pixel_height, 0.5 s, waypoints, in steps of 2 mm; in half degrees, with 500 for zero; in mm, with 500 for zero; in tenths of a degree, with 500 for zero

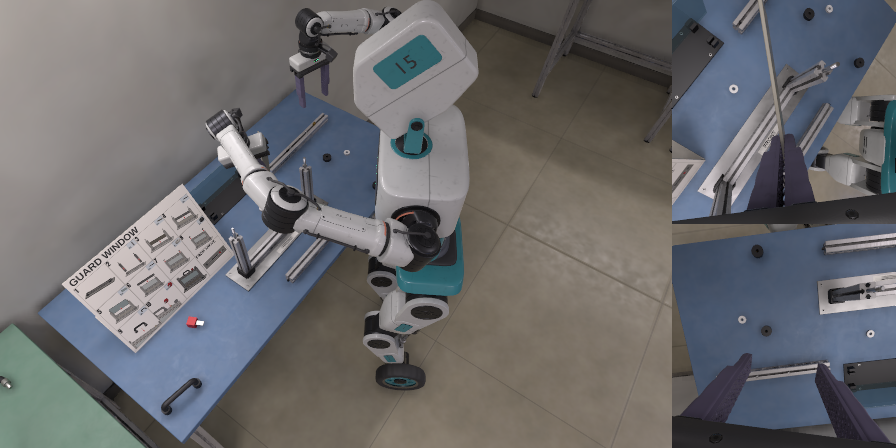R -81 1015 1204, 0 100 0, -77 0 -63, 79. L -217 1053 906, 27 95 18, 95 -30 13, 3. Base. Camera 2116, -1 82 57, 100 1 0

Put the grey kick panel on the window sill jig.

R313096551 L268183522497560529497 B500500500
